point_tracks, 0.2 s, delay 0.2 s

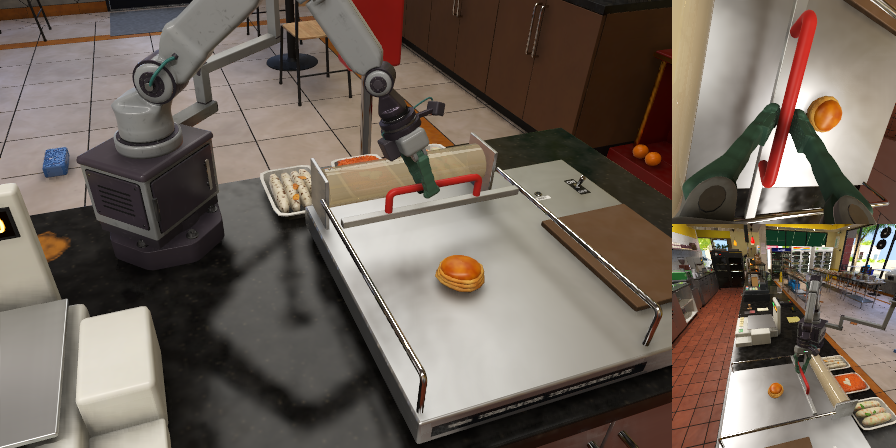R 164 -67 1017, 43 78 46, 31 35 -88, 12. Camera 707, 0 -82 -58
0: (401.2, 128.9, 0.962)
1: (421.9, 183.2, 1.031)
2: (429.8, 188.3, 1.003)

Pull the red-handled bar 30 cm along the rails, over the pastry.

0: (422.7, 150.0, 0.900)
1: (445.4, 209.0, 0.960)
2: (453.2, 213.3, 0.936)
